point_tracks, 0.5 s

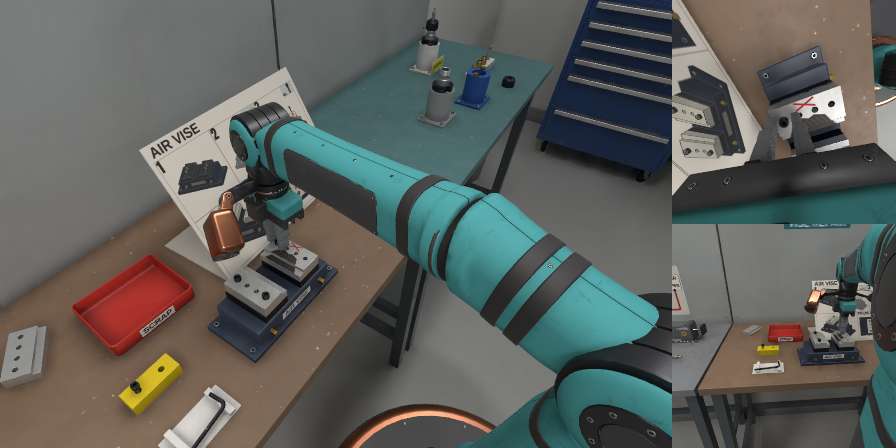R -111 28 787, 0 73 69, 73 47 -50, 21. Camera 1525, 0 -73 -68
0: (269.8, 187.8, 0.705)
1: (269.5, 232.3, 0.797)
2: (283.9, 242.9, 0.777)

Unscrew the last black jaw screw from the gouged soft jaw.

0: (269.4, 188.1, 0.704)
1: (281.6, 230.8, 0.800)
2: (270.9, 245.1, 0.773)
